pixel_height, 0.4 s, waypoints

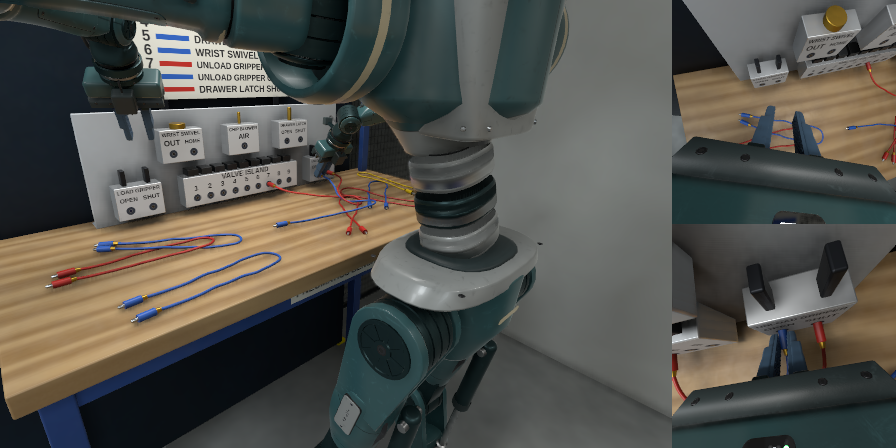R -40 294 1147, -38 82 42, 74 0 67, 11. L -364 117 720, -16 83 53, 96 0 29, 26. Base. Camera 345, 1 38 93, 100 -3 0

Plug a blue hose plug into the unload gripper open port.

R320172051499500499515 L139131228500500500500 B500500500
